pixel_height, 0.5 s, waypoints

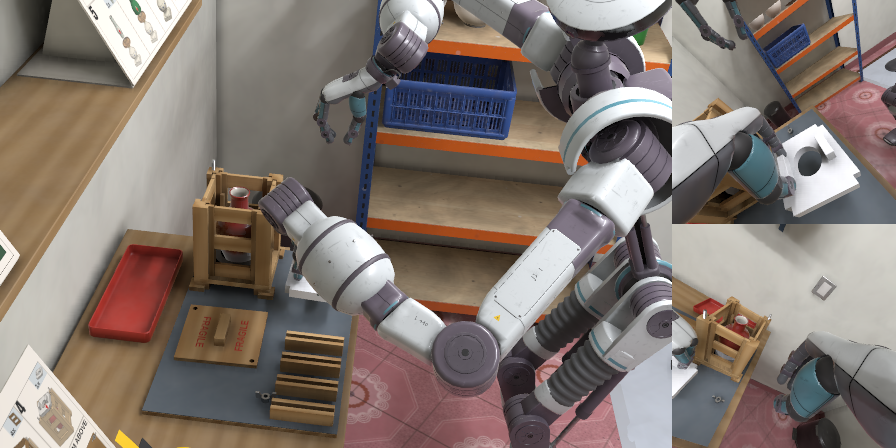R 75 954 1767, 0 100 0, -98 0 20, 19, tips 21 38 153, 30 77 155, 6 78 155. L 5 1140 1525, 0 100 0, -11 0 -99, 20, tips 21 -30 153, 23 -84 155, 9 -55 78. Base. Camera 1259, 4 56 83, 100 -7 0

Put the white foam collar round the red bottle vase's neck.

R338134305500500500499t500500500 L303213247500439499484t501484497i502516497m500500500
